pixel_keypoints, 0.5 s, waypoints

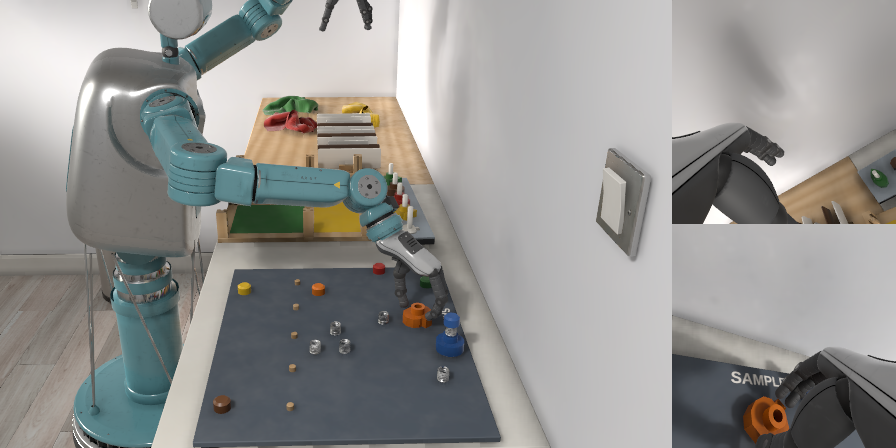R 144 142 1177, 3 92 39, 78 22 -58, 43, tips 15 18 124, 21 76 126, 4 75 125. L 24 -499 1700, 0 91 41, -97 10 -23, 96, tips 15 12 123, 21 -106 124, 4 -106 125. Base. Camera 652, 0 -91 -41

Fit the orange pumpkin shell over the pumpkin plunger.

R582527500569614498593626503t500506500i500494500m500495500 L509135500 B500500500
